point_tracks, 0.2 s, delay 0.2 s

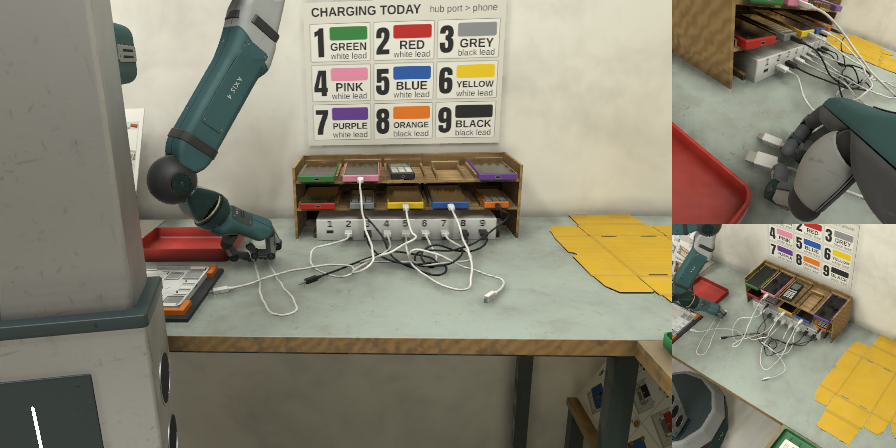R -152 68 1028, -4 75 66, 99 -7 13, 4, tips 17 33 107, 18 61 107, 7 44 74. Base. Camera 1178, -3 -96 -29
0: (248.5, 210.3, 0.948)
1: (246.2, 260.3, 1.026)
2: (259.5, 259.3, 1.029)
3: (0.017, 0.033, 0.107)
4: (0.018, 0.061, 0.107)
5: (0.007, 0.044, 0.074)
base: (0.000, 0.000, 0.000)

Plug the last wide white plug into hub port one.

0: (249.3, 214.9, 0.952)
1: (246.8, 264.4, 1.030)
2: (259.9, 263.3, 1.033)
3: (0.018, 0.033, 0.106)
5: (0.007, 0.044, 0.075)
